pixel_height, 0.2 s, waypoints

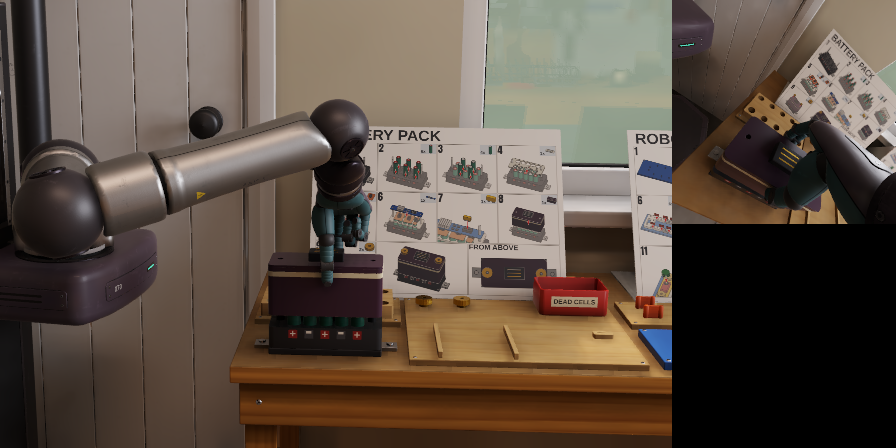R -5 368 1362, 0 100 0, 5 0 100, 66, tips 15 6 124, 24 87 125, 6 88 125, -10 43 56, -22 42 50. Base. Camera 475, 0 22 98, 100 -1 0

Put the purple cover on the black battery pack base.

R328269104500500500486t502528496i499485499m499486498r500500500l501498501 B500500500
